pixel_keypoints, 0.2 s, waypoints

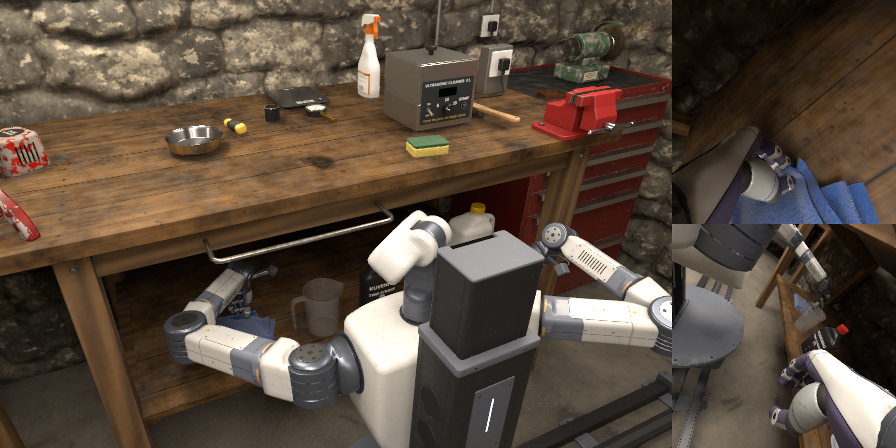R 467 209 1337, 3 86 51, -100 -2 9, 30, tips 15 24 125, 21 70 126, 4 69 125, -13 70 121, -28 72 109. L -289 285 1586, 7 92 37, 36 33 -88, 2, tips 14 -34 125, 21 -51 126, 4 -51 125, -13 -47 122, -28 -49 109. Base. Camera 1477, -2 -87 -50

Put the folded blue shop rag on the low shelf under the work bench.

R676559500676613501661612500t500500500i500501500m500500500r500500500l500500500 L405580498410630501410627496t503475491i498513494m501506497r500500500l500500500 B500500500
